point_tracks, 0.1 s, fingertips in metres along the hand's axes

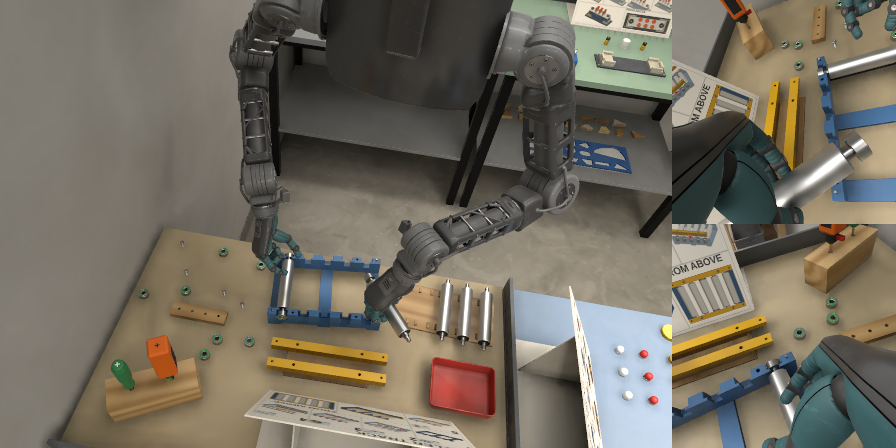R -113 95 1313, 61 58 54, -60 78 -17, 23, tips 15 21 124, 15 74 126, 6 43 74, -10 40 66. L 114 182 1206, 20 52 83, 88 -46 7, 26, tips 15 -27 124, 21 -68 125, 4 -68 125, -12 -68 121. Base. Camera 1211, 6 -63 -78
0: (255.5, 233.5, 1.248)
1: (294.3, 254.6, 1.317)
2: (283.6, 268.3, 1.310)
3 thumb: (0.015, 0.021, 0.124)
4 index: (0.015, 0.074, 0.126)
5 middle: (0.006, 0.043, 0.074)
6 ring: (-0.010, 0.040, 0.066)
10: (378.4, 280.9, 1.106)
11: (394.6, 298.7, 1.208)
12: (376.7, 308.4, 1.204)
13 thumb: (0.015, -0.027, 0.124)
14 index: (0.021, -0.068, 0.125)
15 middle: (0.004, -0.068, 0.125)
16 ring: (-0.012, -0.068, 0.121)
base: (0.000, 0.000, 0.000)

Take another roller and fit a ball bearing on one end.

0: (254.5, 226.6, 1.257)
1: (282.6, 249.7, 1.347)
2: (272.1, 262.4, 1.333)
6 ring: (-0.010, 0.040, 0.065)
10: (377.0, 276.2, 1.112)
11: (392.8, 301.9, 1.203)
12: (379.2, 304.8, 1.207)
13 thumb: (0.015, -0.048, 0.117)
14 index: (0.020, -0.056, 0.122)
15 middle: (0.004, -0.060, 0.123)
16 ring: (-0.012, -0.066, 0.121)
